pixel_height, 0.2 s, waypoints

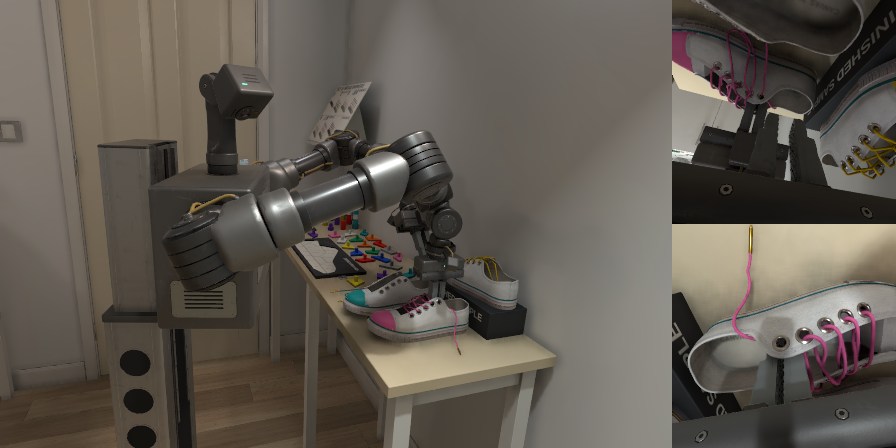R 256 434 949, 0 100 0, -96 0 -29, 3. L 249 343 1055, 24 80 -55, 91 0 40, 12. Base. Camera 507, 1 25 97, 100 -4 0

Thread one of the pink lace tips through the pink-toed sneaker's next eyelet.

R434303073500500500497 L425253164498495504500 B500500500
